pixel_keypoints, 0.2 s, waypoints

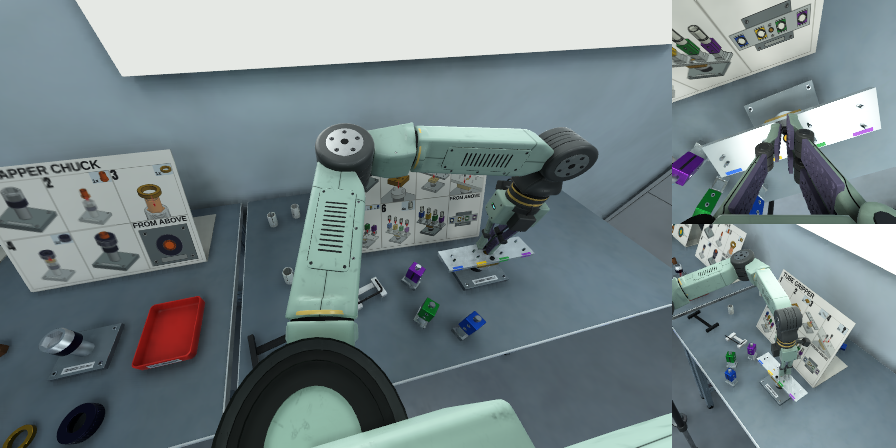R 375 48 560, -1 67 74, 99 11 -10, 6. Base. Head -12 48. Camera 543, 0 -67 -74

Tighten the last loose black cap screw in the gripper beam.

R676475500642524506653530494 B500500500 E500500
